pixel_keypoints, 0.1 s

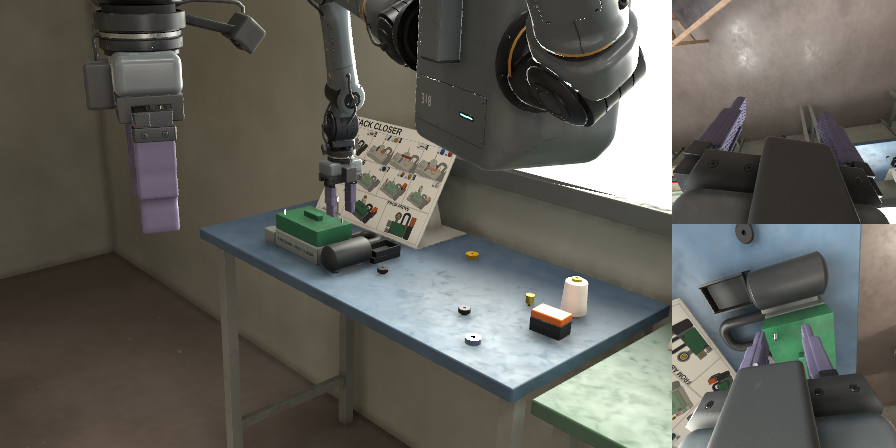R 11 -37 1890, -1 94 34, -83 18 -53, 44. L -153 -22 650, -1 94 33, -31 -32 90, 94. Base. Camera 1550, 1 -94 -33

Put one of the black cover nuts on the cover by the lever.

R520421488530490488507495489 L307242500 B500500500
